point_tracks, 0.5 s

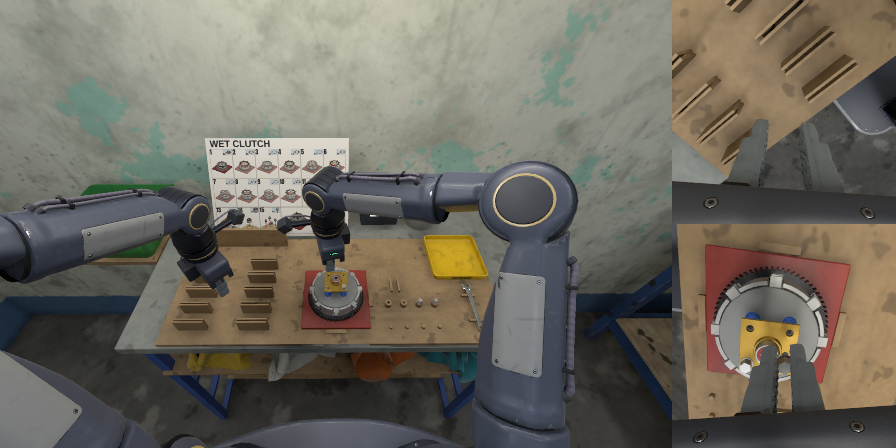R -16 93 709, 1 70 72, -22 -70 68, 9. L -252 133 649, 0 70 72, 71 51 -49, 24. Base. Camera 722, 0 -70 -72
0: (326.7, 227.8, 0.623)
1: (329.4, 267.6, 0.700)
2: (326.8, 257.8, 0.719)
10: (200.3, 249.6, 0.562)
11: (223.5, 291.1, 0.638)
12: (212.9, 278.8, 0.659)
base: (0.000, 0.000, 0.000)

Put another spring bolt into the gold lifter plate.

0: (321.8, 233.3, 0.638)
1: (324.4, 270.0, 0.718)
2: (322.3, 263.4, 0.731)
10: (200.5, 249.6, 0.562)
11: (223.7, 291.2, 0.638)
12: (213.0, 278.8, 0.659)
